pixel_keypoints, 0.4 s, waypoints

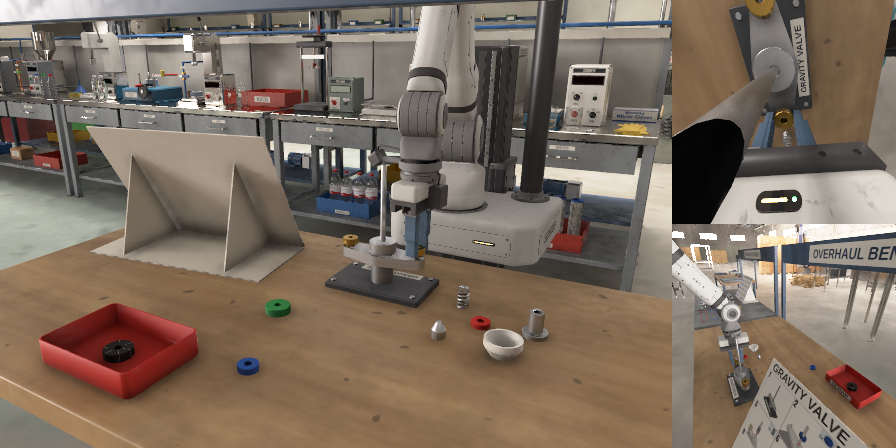R 139 39 936, 1 95 31, 58 -26 77, 27. Base. Camera 420, -1 -95 -31

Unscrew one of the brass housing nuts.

R583429499582534508579529490 B500500500
